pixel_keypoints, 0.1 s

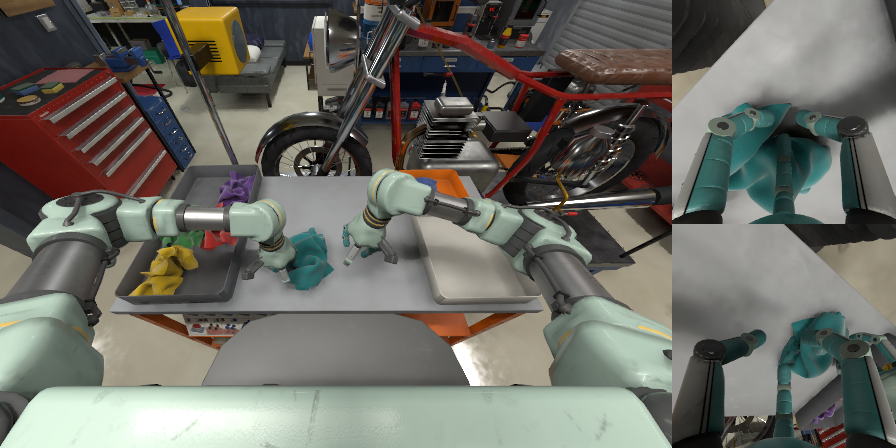R 48 77 615, -26 59 76, -97 -15 -21, 47, tips 0 -32 147, 27 16 146, -27 16 146. L -154 136 662, 0 61 79, -99 -10 8, 27, tips 0 24 145, 18 -11 145, -17 -10 144. Base. Head 0 52. Camera 1533, 0 -61 -79

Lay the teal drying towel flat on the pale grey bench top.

R532502500529543501504538499t500500500i500500500m500500500 L441541527443570522455572524t500501502i503498502m496497502 B500500500 E500500
